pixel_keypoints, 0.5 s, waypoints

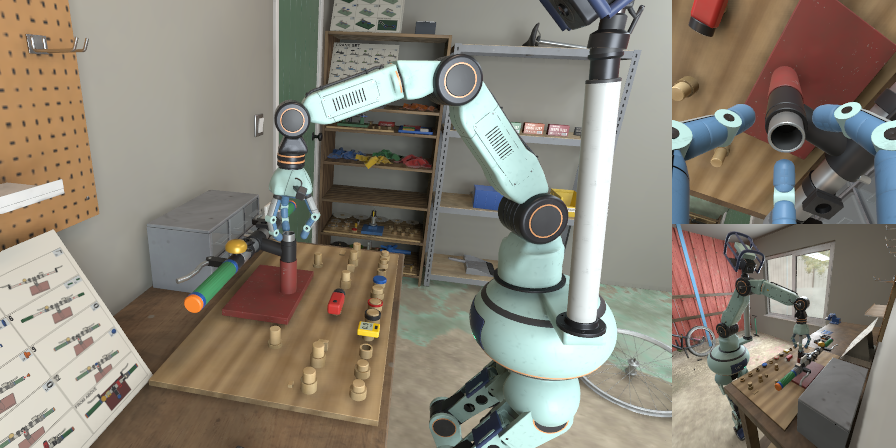R -106 17 974, -5 94 34, -98 -11 15, 49, tips 0 -33 147, 28 16 146, -28 17 146. Base. Camera 1410, 5 -94 -34

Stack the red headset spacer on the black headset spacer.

R495439481509520481476514483t500500500i500500500m499500500 B500500500
